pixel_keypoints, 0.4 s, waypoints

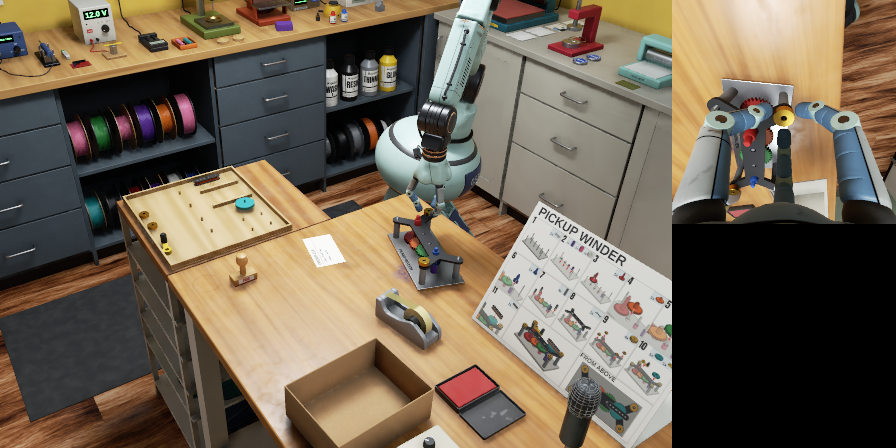R 241 -43 1731, 0 82 57, 99 10 -14, 31, tips 0 -24 147, 21 11 147, -20 12 147. Base. Camera 1824, 1 -83 -56

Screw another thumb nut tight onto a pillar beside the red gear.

R595414500585478492597470508t500500500i500500500m500500500 B500500500
